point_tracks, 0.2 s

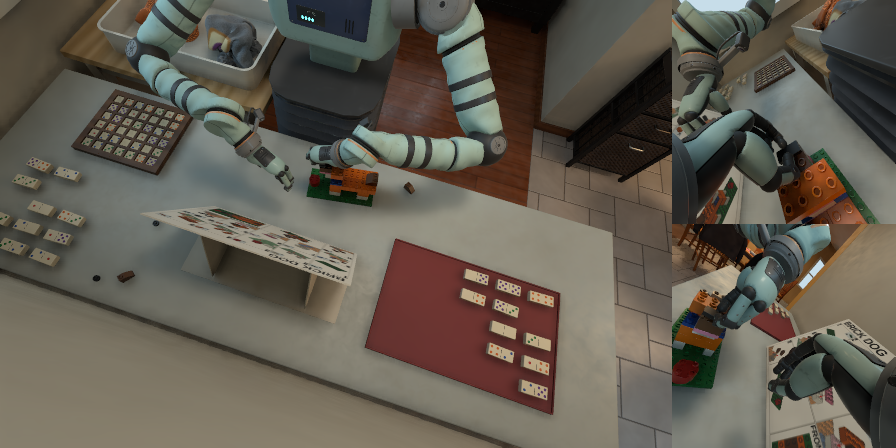R -126 -103 822, 19 47 86, 74 51 -45, 8, tips 13 29 105, 17 49 106, 3 49 105. L -34 -162 866, 0 13 99, 99 11 -1, 4, tips 14 -27 90, 15 -49 91, 5 -38 54. Base. Camera 1597, 6 -39 -92
0: (266.3, 149.3, 0.719)
1: (280.5, 178.9, 0.828)
2: (288.0, 184.0, 0.816)
3: (0.013, 0.029, 0.105)
4: (0.017, 0.049, 0.106)
5: (0.003, 0.049, 0.105)
10: (319.9, 144.9, 0.747)
11: (326.4, 161.8, 0.866)
12: (317.4, 160.8, 0.866)
13: (0.014, -0.027, 0.090)
14: (0.015, -0.049, 0.091)
15: (0.005, -0.038, 0.054)
base: (0.000, 0.000, 0.000)

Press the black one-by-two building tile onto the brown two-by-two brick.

0: (266.4, 149.3, 0.719)
1: (280.6, 178.9, 0.828)
2: (288.1, 184.0, 0.815)
3: (0.012, 0.028, 0.105)
10: (322.4, 143.1, 0.748)
11: (325.9, 161.8, 0.867)
12: (318.3, 161.0, 0.866)
13: (0.015, -0.029, 0.089)
14: (0.016, -0.046, 0.090)
